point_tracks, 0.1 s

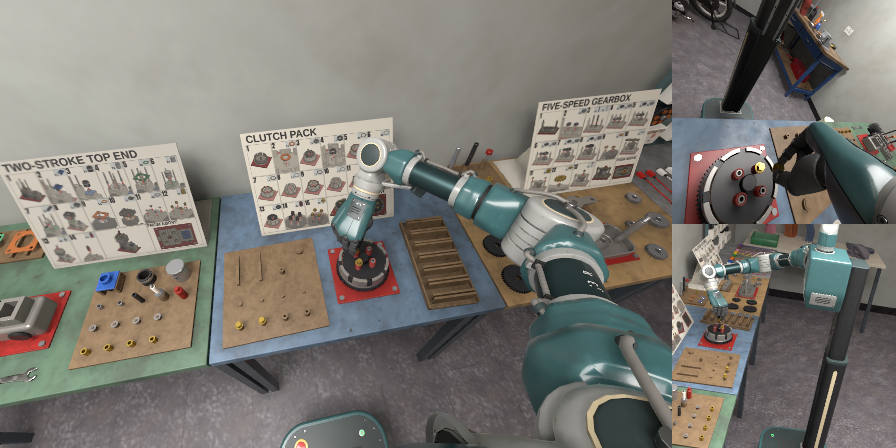R 47 55 686, 0 59 81, -51 69 -51, 0, tips 15 36 125, 16 59 126, 7 44 65, -10 41 59, -21 40 54. Base. Head -11 53. Camera 1527, 0 -60 -80
0: (357.9, 215.2, 0.589)
1: (356.6, 242.9, 0.691)
2: (352.7, 249.1, 0.681)
3: (0.015, 0.036, 0.125)
4: (0.016, 0.059, 0.126)
5: (0.007, 0.044, 0.065)
6: (-0.010, 0.041, 0.059)
7: (-0.021, 0.040, 0.054)
base: (0.000, 0.000, 0.000)
head: (-0.192, 0.924)

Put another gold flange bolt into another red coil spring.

0: (371.7, 209.4, 0.611)
1: (368.2, 236.9, 0.713)
2: (365.8, 243.2, 0.702)
3: (0.016, 0.044, 0.123)
4: (0.017, 0.051, 0.124)
6: (-0.010, 0.041, 0.058)
